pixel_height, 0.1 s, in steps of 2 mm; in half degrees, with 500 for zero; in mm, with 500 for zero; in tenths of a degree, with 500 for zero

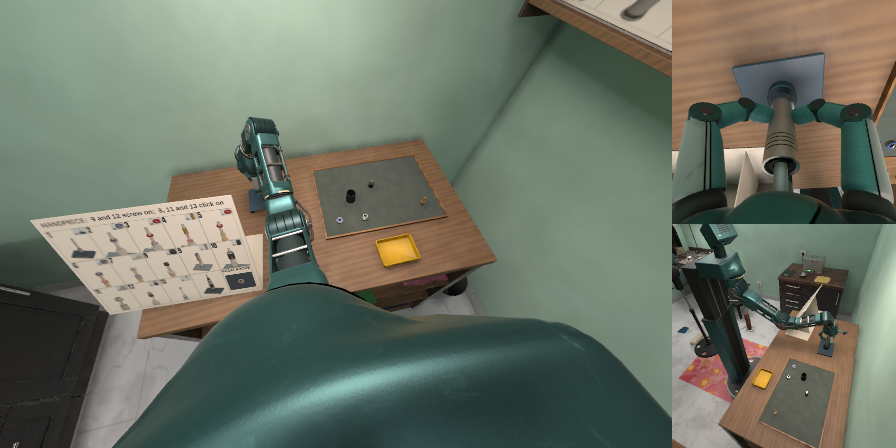R -250 594 514, 1 100 0, 91 -1 -41, 22, tips 0 -22 136, 15 9 136, -16 9 136. Base. Camera 1493, 0 86 52, 100 0 0

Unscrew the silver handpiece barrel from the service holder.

R262184450500448501485t500512493i484490488m517490488 B500500500
